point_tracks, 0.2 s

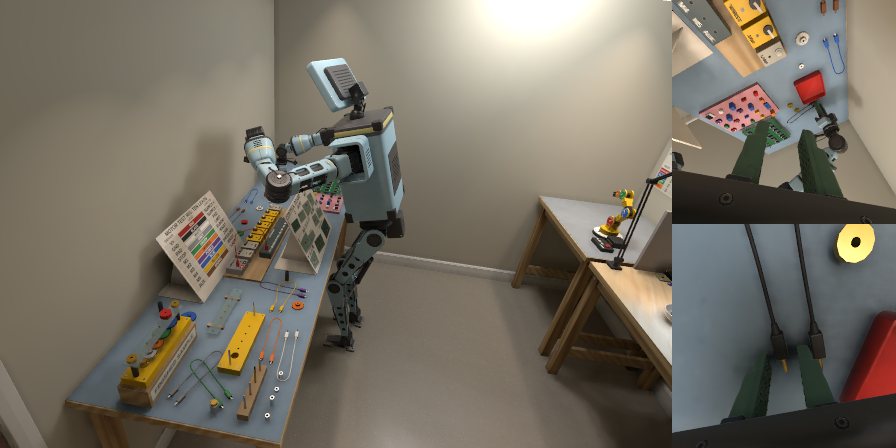R -351 -276 2405, -8 87 49, 28 49 -82, 27. L -330 -289 1749, 2 38 92, -65 -70 30, 30. Base. Camera 995, 8 -87 -49
0: (280.9, 162.8, 2.346)
1: (280.2, 178.9, 2.425)
2: (281.3, 181.8, 2.386)
10: (259.5, 147.0, 1.638)
11: (261.6, 158.1, 1.756)
12: (267.9, 165.0, 1.741)
base: (0.000, 0.000, 0.000)

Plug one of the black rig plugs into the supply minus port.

0: (280.9, 163.4, 2.348)
1: (280.5, 180.3, 2.416)
2: (281.0, 181.6, 2.399)
